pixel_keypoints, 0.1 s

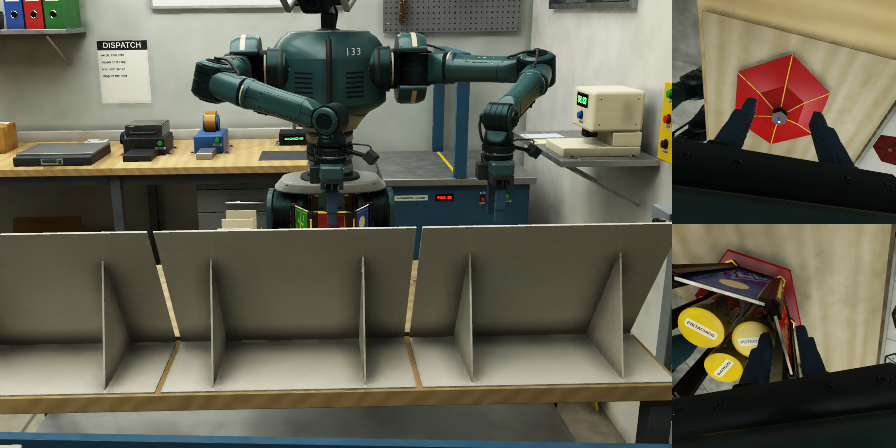R -8 -13 1556, 1 96 28, 1 28 -96, 28. L 349 -25 1614, 1 96 28, 1 28 -96, 62. Base. Camera 597, -1 -96 -28

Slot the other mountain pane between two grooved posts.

R495405499 L660401500 B500500500
